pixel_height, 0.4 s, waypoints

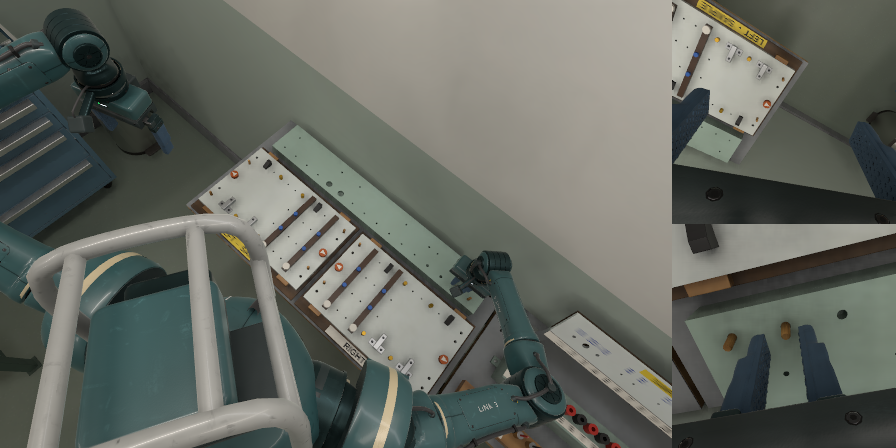R 443 1007 259, 1 100 1, -75 0 66, 24. L -319 603 430, 0 100 0, -92 0 39, 110. Base. Camera 1047, 8 91 40, 100 -9 0

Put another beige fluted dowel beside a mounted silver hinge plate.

R455286016500500500500 L138134444 B500500500
